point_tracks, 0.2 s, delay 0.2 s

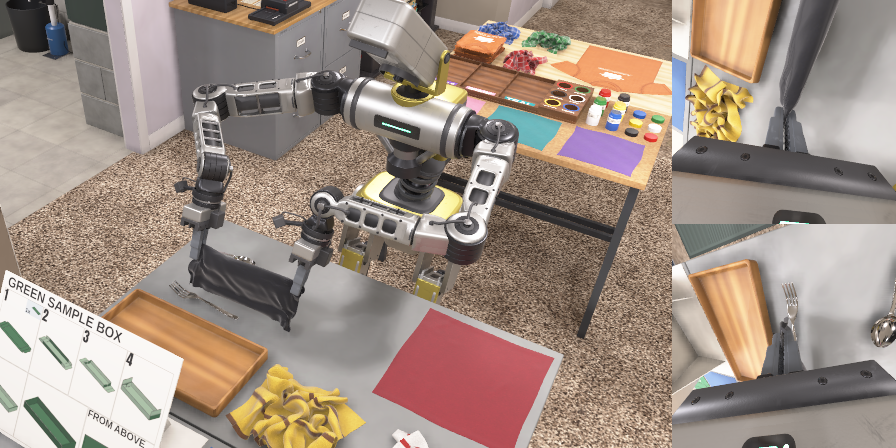R -320 67 1585, -24 93 29, 36 -20 91, 4. L -84 140 1507, -32 89 33, 33 -22 92, 4. Base. Camera 1952, 5 -80 -59
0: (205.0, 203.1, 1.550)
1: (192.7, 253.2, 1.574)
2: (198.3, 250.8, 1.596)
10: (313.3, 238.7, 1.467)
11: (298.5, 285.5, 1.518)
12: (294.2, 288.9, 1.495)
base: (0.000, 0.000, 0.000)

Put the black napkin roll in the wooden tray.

0: (204.9, 202.8, 1.550)
1: (193.1, 252.7, 1.576)
2: (197.8, 250.7, 1.594)
10: (312.9, 238.6, 1.467)
11: (298.0, 285.5, 1.517)
12: (293.9, 288.8, 1.496)
base: (0.046, -0.002, -0.080)
